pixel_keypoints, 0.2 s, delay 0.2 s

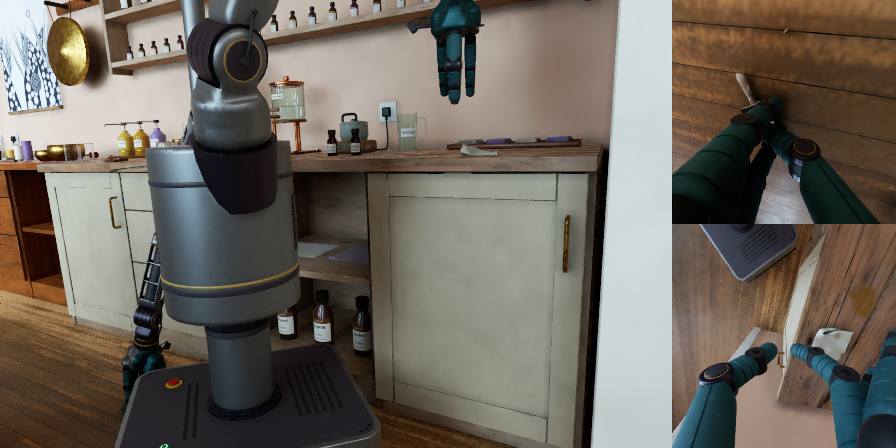R 315 -347 1229, 4 98 20, 28 -20 94, 21, tips 0 -26 232, 37 163 208, 0 23 235, -37 156 213. L -723 655 1744, -17 94 29, 90 27 -34, 0, tips 0 -36 223, 37 -15 249, 0 -56 252, -37 -15 249. Camera 992, -5 -98 -20

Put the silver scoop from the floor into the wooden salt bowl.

R617232500617303497617304503t500499500i500502499m500500500r500507493 L310720501311762501307759501t500476480i500499500m500530497r500499500
